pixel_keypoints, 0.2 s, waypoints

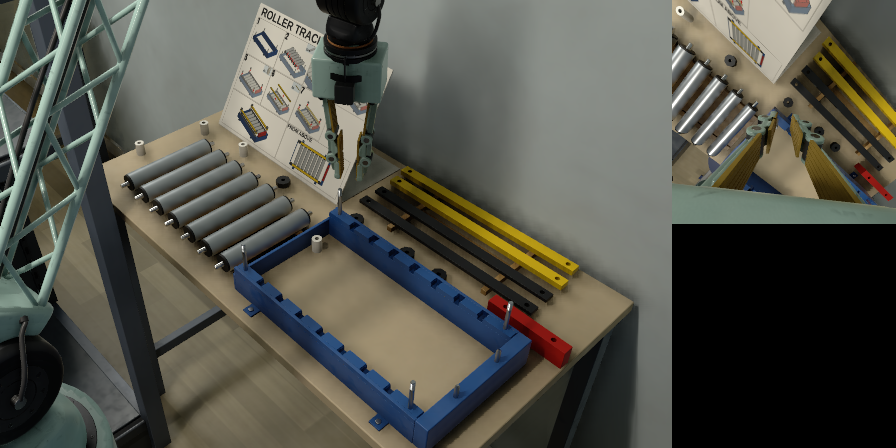R 26 -111 1399, 1 75 66, 98 12 -15, 28. Camera 990, 0 -76 -65

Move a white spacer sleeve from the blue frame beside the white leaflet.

R502336483488420480514418488
